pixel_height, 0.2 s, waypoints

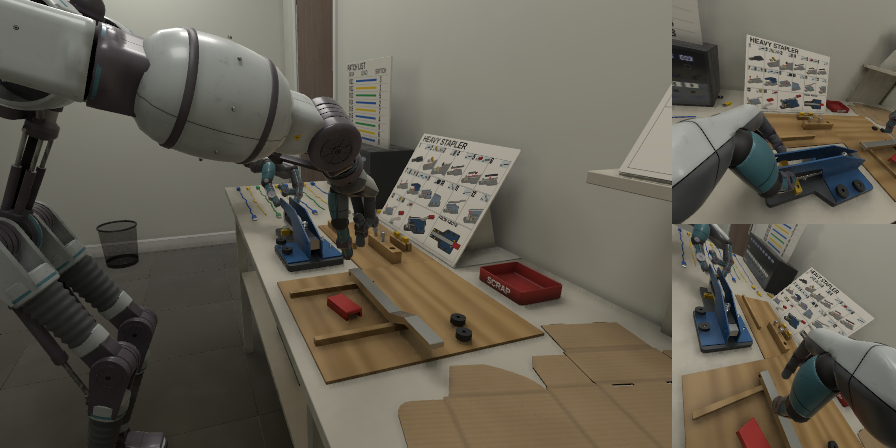R 34 269 744, 4 100 6, 49 -7 87, 19, tips 21 30 153, 23 86 155, 9 54 93. L -137 281 1132, 21 71 -67, -95 0 -30, 17, tips 21 -32 153, 23 -84 154, 9 -55 93. Camera 385, 0 30 96, 100 0 0

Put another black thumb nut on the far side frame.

R371248113503517505499t500500500i500500500m500500500 L286199103500500500501t500500500i500500500m500500500
